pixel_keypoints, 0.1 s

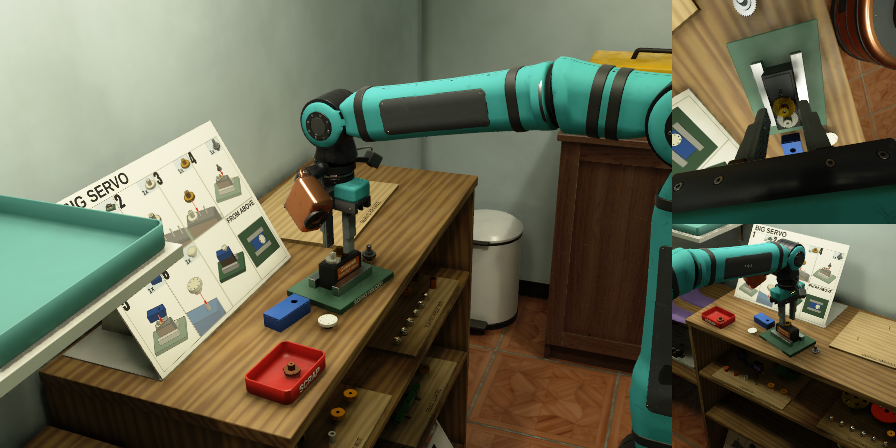R 4 32 1355, 4 91 42, 79 22 -57, 34. Camera 688, -4 -91 -42

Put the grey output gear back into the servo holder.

R507410514
